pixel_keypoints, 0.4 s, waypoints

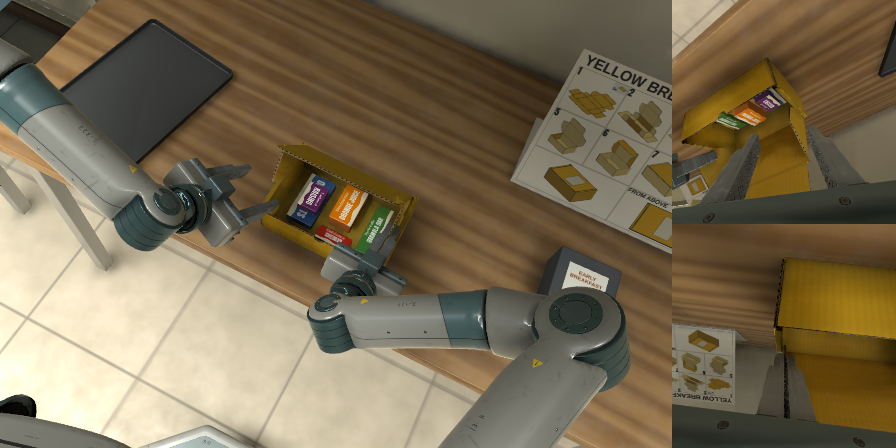R 99 14 1086, 39 -51 77, -87 -48 12, 2. L -133 -59 1012, 42 -19 89, -62 -77 13, 66. Base. Camera 1861, 9 -44 -89

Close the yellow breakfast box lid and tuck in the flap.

R531568500557514500549507500 L387398422420385441431461433 B500500500
